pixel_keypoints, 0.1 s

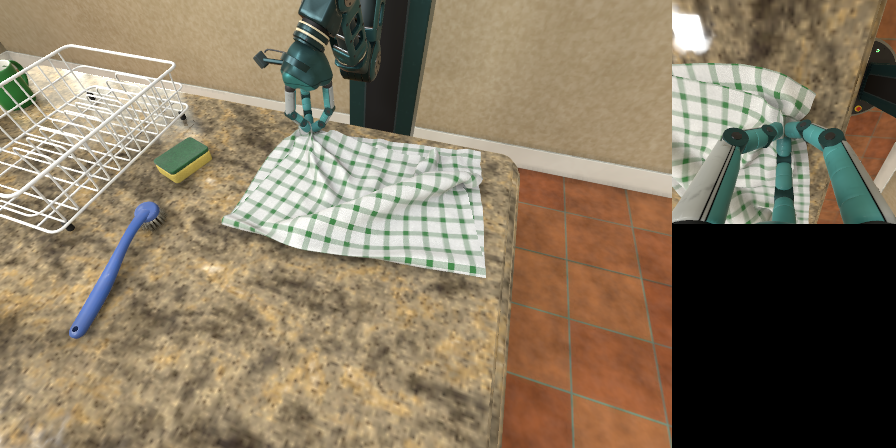R -54 -207 729, 0 67 74, 74 -50 45, 2, tips 0 -9 151, 8 5 151, -9 5 152. Camera 498, -4 -61 -79

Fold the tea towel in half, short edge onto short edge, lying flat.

R467258491461354482481340500t500526482i468482471m534481470
